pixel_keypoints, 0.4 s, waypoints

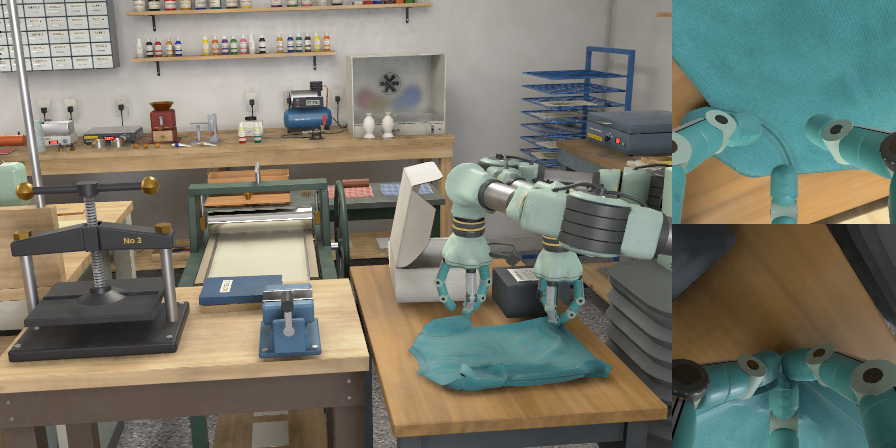R 448 192 1479, 7 97 25, 44 19 -88, 2, tips 0 -10 144, 8 2 143, -8 4 143. L 248 158 1415, 1 95 31, 3 31 -95, 32, tips 0 24 146, 21 -12 147, -21 -12 147. Base. Camera 622, -3 -96 -27

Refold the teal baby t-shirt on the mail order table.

R719555500713635504725643496t500519488i476489481m523486481 L608530561608619562603605557i501499500m499499499 B500500500
